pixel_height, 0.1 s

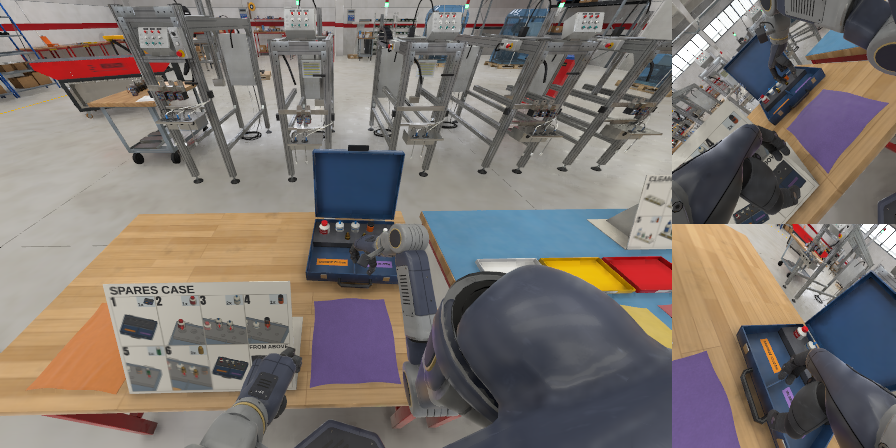R 84 567 435, 0 100 0, -57 0 82, 45, tips 15 17 124, 24 77 125, 6 77 125, -10 40 66, -21 39 59. L -98 547 119, 1 99 14, -23 14 -96, 44, tips 15 -17 124, 23 -77 126, 6 -76 125, -10 -40 66, -22 -39 59. Base. Head -32 42. Camera 704, 0 67 74, 100 0 0

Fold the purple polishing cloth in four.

R360268133500488500501t500500500i500500500m500500500r500500500l500500500 L298384151497515500499t500500500i500500500m500500500r500500499l500500500 B500500500
